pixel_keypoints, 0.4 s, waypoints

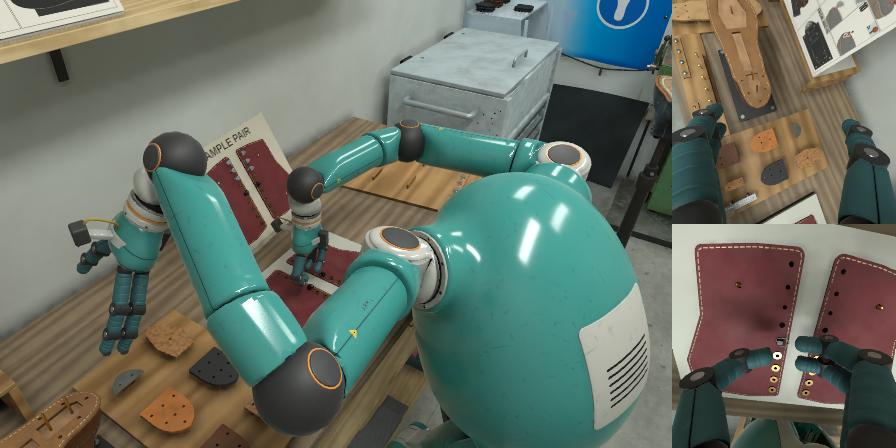R -60 115 1102, 0 81 58, 38 -54 75, 21, tips 0 -20 129, 12 19 131, -12 19 131. L -319 106 678, -54 77 33, -55 -63 55, 126, tips 0 75 145, 12 -74 147, -12 -74 147. Base. Camera 1611, 0 -81 -58

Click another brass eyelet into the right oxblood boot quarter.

R499481539494555535504537538t500499500i500501500m500501500 L301514500 B500500500
